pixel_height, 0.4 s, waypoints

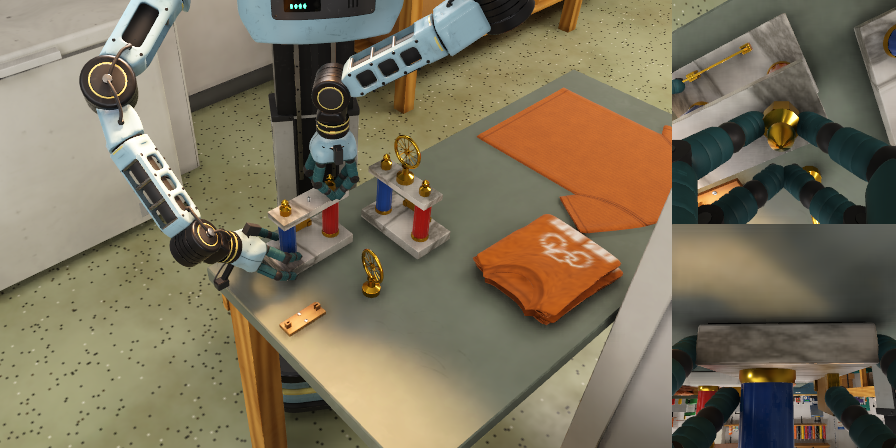R -112 954 963, 60 62 51, -64 0 77, 91, tips 19 -52 131, 19 56 130, -19 34 132, -19 -37 132. L -5 829 1017, 0 100 0, 97 0 24, 14, tips 19 13 130, 19 -17 130, -19 -5 130, -19 5 130. Base. Camera 985, 0 67 74, 100 0 0

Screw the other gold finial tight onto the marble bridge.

R279253031500501500486t500505501i500487502m500510500r500493500 L331187156500505500514t500509500i500491500m500488500r500512500 B500500500
